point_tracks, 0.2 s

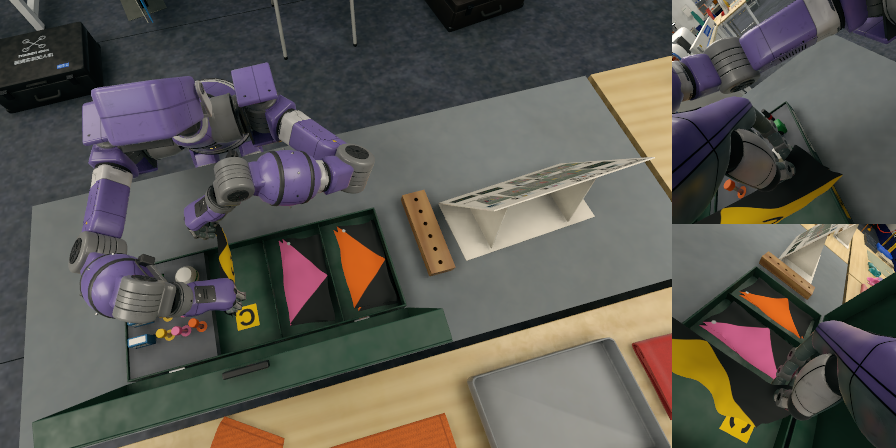R -251 168 823, -7 40 92, 96 -21 17, 0, tips 15 45 122, 22 56 125, 4 60 123, -13 54 122. L -298 1 890, 2 38 93, 97 -25 8, 0, tips 17 -47 122, 21 -62 124, 3 -52 126, -13 -54 121. Base. Camera 1022, -2 -38 -93
0: (210.3, 285.1, 0.713)
1: (218.5, 299.0, 0.821)
2: (227.6, 296.9, 0.825)
3: (0.015, 0.045, 0.122)
4: (0.022, 0.056, 0.125)
5: (0.004, 0.060, 0.123)
6: (-0.013, 0.054, 0.122)
10: (193.5, 202.1, 0.779)
11: (216.2, 222.2, 0.891)
12: (208.1, 224.3, 0.889)
13: (0.017, -0.047, 0.122)
14: (0.021, -0.062, 0.124)
15: (0.003, -0.052, 0.126)
16: (-0.013, -0.054, 0.121)
base: (0.000, 0.000, 0.000)

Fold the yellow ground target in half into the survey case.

0: (210.8, 284.4, 0.713)
1: (218.9, 298.6, 0.821)
2: (228.0, 296.4, 0.825)
3: (0.017, 0.058, 0.116)
4: (0.021, 0.044, 0.120)
5: (0.004, 0.059, 0.123)
6: (-0.013, 0.055, 0.122)
10: (194.0, 201.4, 0.779)
11: (216.6, 221.7, 0.891)
12: (208.4, 223.7, 0.890)
13: (0.017, -0.061, 0.115)
14: (0.021, -0.058, 0.123)
15: (0.004, -0.044, 0.122)
16: (-0.013, -0.055, 0.121)
base: (0.007, -0.007, -0.001)
